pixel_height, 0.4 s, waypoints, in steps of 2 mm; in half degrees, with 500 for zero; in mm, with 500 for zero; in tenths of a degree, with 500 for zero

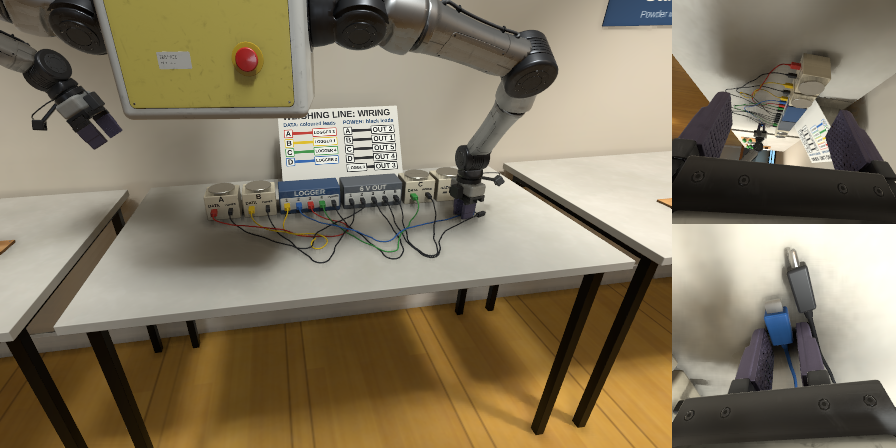R 379 517 1043, 0 100 0, 39 0 -92, 26. L -575 241 940, 47 88 7, -15 0 99, 94. Base. Camera 1270, -1 47 88, 100 2 0

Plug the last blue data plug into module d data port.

R465211377 L104135515 B500500500
